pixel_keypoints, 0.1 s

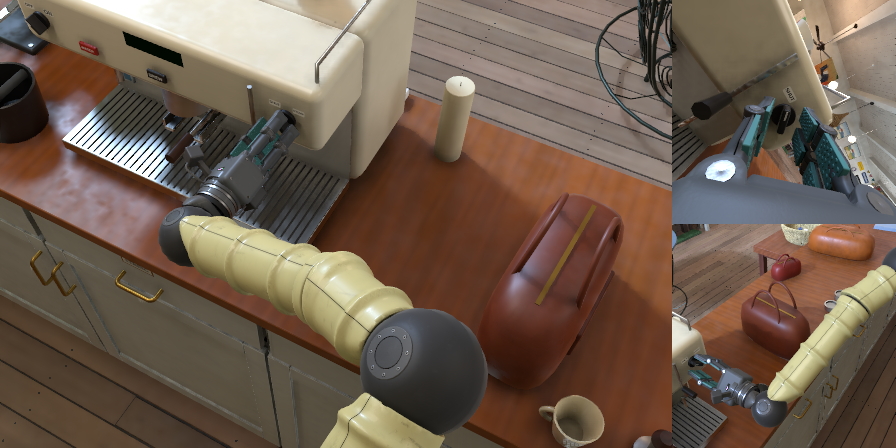R -99 -146 1140, 48 -71 51, 63 -13 -77, 36. Camera 2096, 1 -58 -81

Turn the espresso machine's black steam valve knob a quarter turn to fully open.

R398437502430366502449355502
